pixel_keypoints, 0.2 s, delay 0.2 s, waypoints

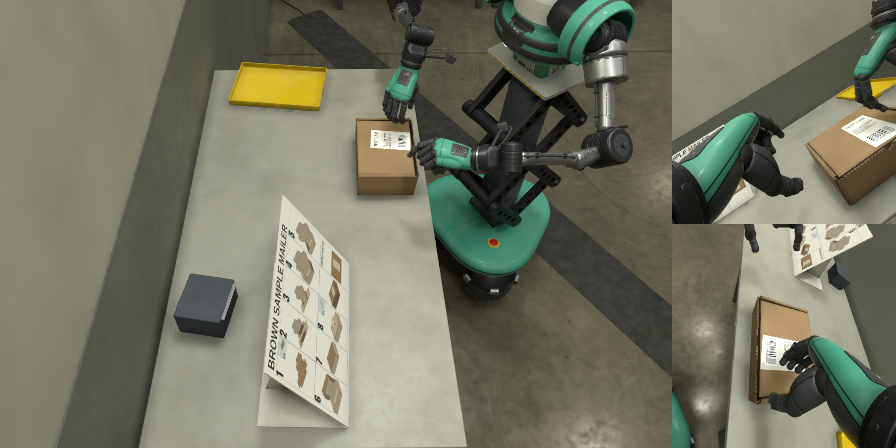R 201 -321 1654, 8 51 86, -50 76 -41, 46, tips 15 17 124, 21 77 125, 4 79 125, -12 79 121, -27 81 109. L 225 -156 1460, -52 30 80, 81 48 34, 47, tips 16 -4 124, 15 -89 126, 7 -44 74, -10 -40 66, -21 -39 60. Base. Camera 1208, 0 -63 -77

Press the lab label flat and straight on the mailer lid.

R569316507573345508563372505t500498500i500500500m500500500r500500500l500499500 L619378500595416500578398501t500500500i500500500m500500499r500500500l500500500 B500500500
